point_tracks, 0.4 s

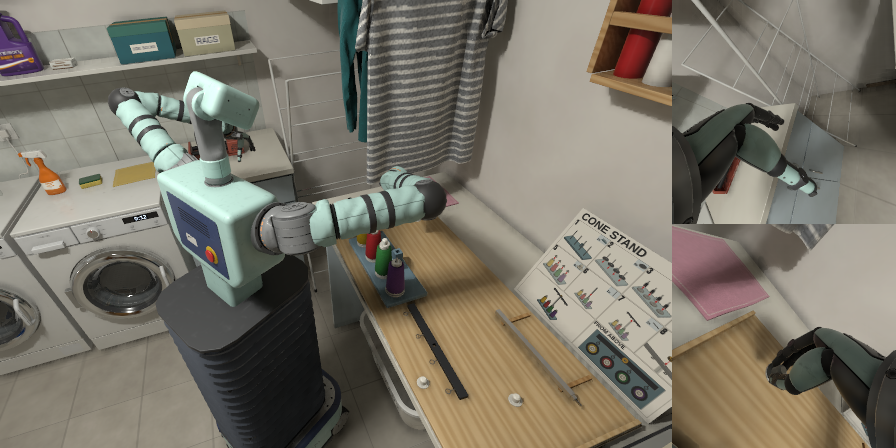R 280 -29 1262, 7 79 61, 92 -29 27, 9, tips 12 28 104, 20 48 105, 5 51 105. L -360 -281 1459, 6 80 60, -37 57 -73, 81, tips 13 10 103, 18 -89 104, 3 -90 105. Base. Camera 861, -6 -80 -60
0: (417.7, 185.3, 1.189)
1: (411.9, 215.9, 1.258)
2: (418.9, 213.6, 1.266)
3: (0.012, 0.028, 0.104)
4: (0.020, 0.048, 0.105)
5: (0.005, 0.051, 0.105)
10: (238.9, 124.5, 1.388)
11: (238.3, 158.8, 1.423)
12: (252.1, 148.0, 1.496)
13: (0.013, 0.010, 0.103)
14: (0.018, -0.089, 0.104)
15: (0.003, -0.090, 0.105)
base: (0.000, 0.000, 0.000)

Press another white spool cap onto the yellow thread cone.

0: (395.8, 179.7, 1.137)
1: (391.8, 211.8, 1.206)
2: (396.8, 210.0, 1.213)
3: (0.012, 0.034, 0.102)
4: (0.020, 0.046, 0.104)
5: (0.005, 0.047, 0.104)
10: (239.0, 124.5, 1.387)
11: (238.4, 158.8, 1.422)
12: (252.1, 147.9, 1.496)
